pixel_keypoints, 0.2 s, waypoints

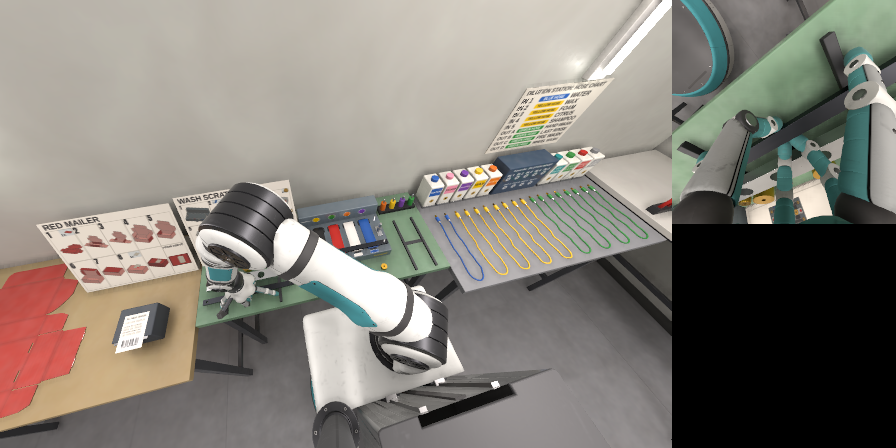R -334 261 862, -4 44 90, -24 -87 42, 16, tips 0 -17 146, 97 -32 141, 7 13 146, -8 13 146, -100 -32 140. Base. Head -14 54. Camera 872, 0 -58 -81

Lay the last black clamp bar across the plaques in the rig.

R402590501413603504413596497t500520488i493502504m496483491r505484491l506502503 B500500500
